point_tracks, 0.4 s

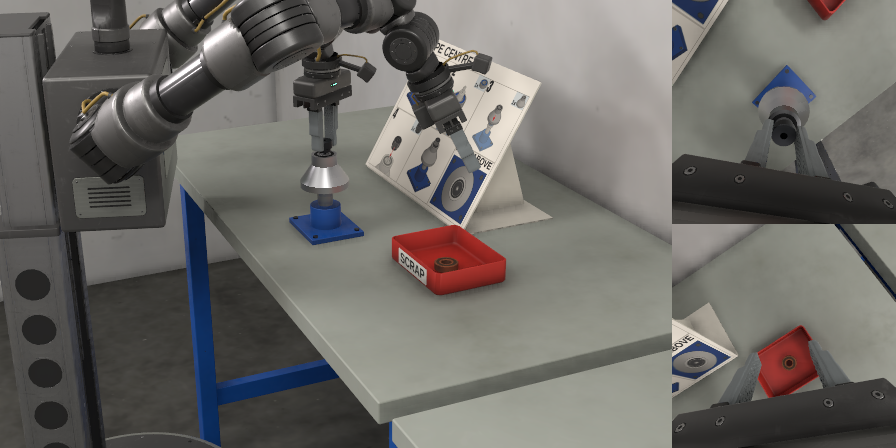R 209 -108 1697, 46 81 36, 4 38 -92, 62. L -21 -147 1895, 2 92 38, -59 32 -74, 28. Base. Camera 754, -2 -92 -38
0: (434.9, 90.3, 1.654)
1: (463.1, 147.0, 1.735)
2: (471.3, 163.7, 1.659)
10: (321.4, 74.0, 1.850)
11: (314.9, 143.9, 1.877)
12: (331.2, 136.7, 1.913)
base: (0.000, 0.000, 0.000)

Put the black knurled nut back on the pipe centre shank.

0: (434.9, 90.4, 1.654)
1: (463.1, 147.2, 1.735)
2: (471.4, 163.8, 1.659)
10: (321.4, 74.2, 1.850)
11: (313.0, 142.0, 1.888)
12: (333.1, 138.8, 1.902)
